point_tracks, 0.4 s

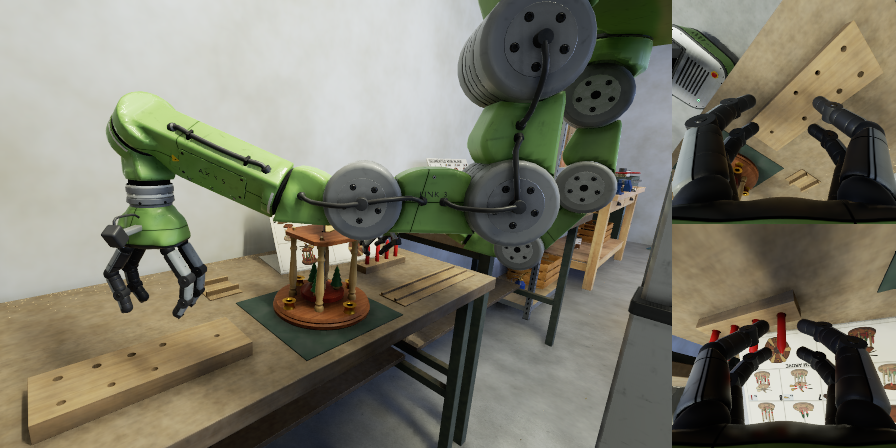R 118 75 1077, -26 67 69, -92 4 -38, 30, tips 18 -23 146, 18 23 146, -18 23 146, -18 -23 146. L -268 117 511, -4 97 23, -100 -6 8, 63, tips 19 39 146, 18 -39 147, -18 -39 147, -18 38 146. Base. Camera 1160, 5 -97 -22
0: (385.5, 221.2, 0.994)
1: (378.8, 246.0, 1.086)
2: (365.0, 247.0, 1.067)
3: (0.018, -0.023, 0.146)
4: (0.018, 0.023, 0.146)
5: (-0.018, 0.023, 0.146)
6: (-0.018, -0.023, 0.146)
10: (152.3, 222.8, 0.484)
11: (132.8, 297.7, 0.514)
12: (184.8, 301.9, 0.508)
13: (0.019, 0.039, 0.146)
14: (0.018, -0.039, 0.147)
15: (-0.018, -0.039, 0.147)
16: (-0.018, 0.038, 0.146)
base: (0.000, 0.000, 0.000)

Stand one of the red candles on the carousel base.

0: (382.4, 229.4, 1.017)
1: (376.2, 252.8, 1.110)
2: (362.6, 253.9, 1.092)
3: (0.019, -0.023, 0.147)
4: (0.018, 0.022, 0.146)
5: (-0.018, 0.022, 0.146)
6: (-0.018, -0.023, 0.147)
10: (152.4, 222.8, 0.484)
11: (133.0, 297.6, 0.514)
12: (184.8, 301.8, 0.508)
16: (-0.018, 0.039, 0.146)
